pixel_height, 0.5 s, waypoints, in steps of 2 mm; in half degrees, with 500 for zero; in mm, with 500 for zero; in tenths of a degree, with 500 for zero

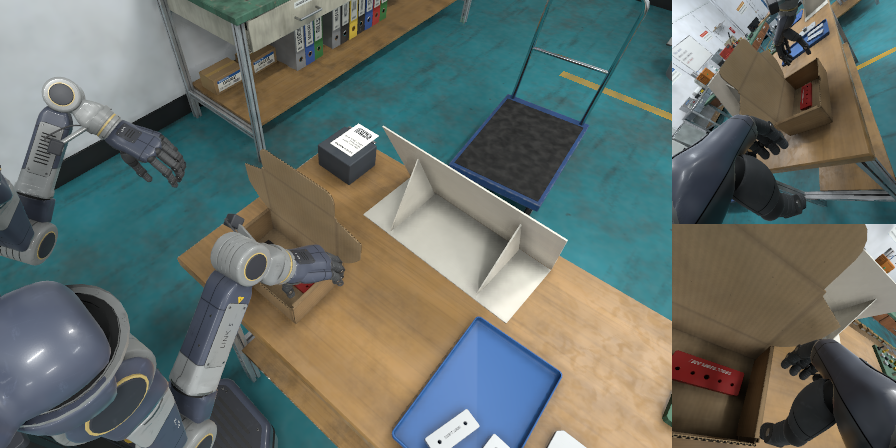R -54 741 433, 2 100 2, 83 -2 56, 72, tips 15 4 124, 21 92 126, 4 90 126, -12 91 121, -28 91 108. L -392 692 668, 19 98 1, -94 17 31, 60, tips 15 -9 125, 21 -84 125, 4 -84 126, -12 -85 122, -27 -87 109. Base. Camera 1708, 0 79 61, 100 0 0

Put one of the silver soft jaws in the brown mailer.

R341310482499538500496t500501500i500496500m500497500r500498500l500499501 L160178508500500500501t500500500i500500500m500500500r500500500l500500500 B500500500
